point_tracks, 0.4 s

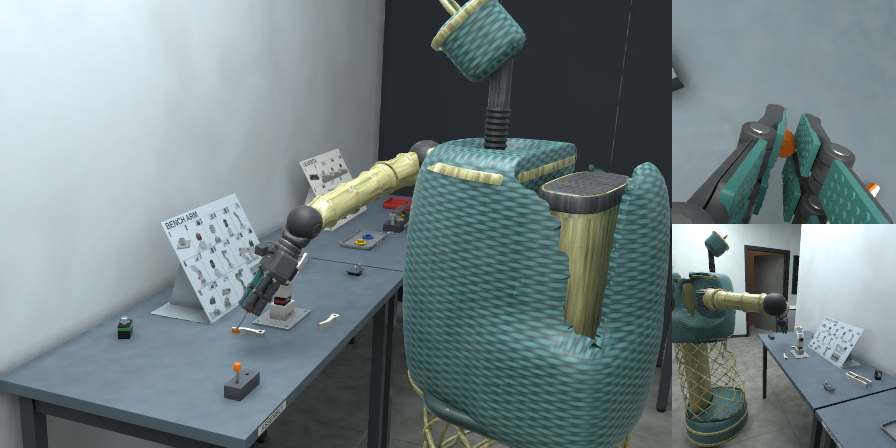R -201 192 1776, -54 84 -3, -43 -24 87, 11. Base. Camera 764, 3 -97 -25
0: (278.4, 260.9, 1.780)
1: (253.4, 305.2, 1.763)
2: (249.2, 301.0, 1.790)
base: (0.000, 0.000, 0.000)

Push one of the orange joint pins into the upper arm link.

0: (296.7, 264.7, 1.824)
1: (260.8, 298.6, 1.812)
2: (259.5, 295.8, 1.831)
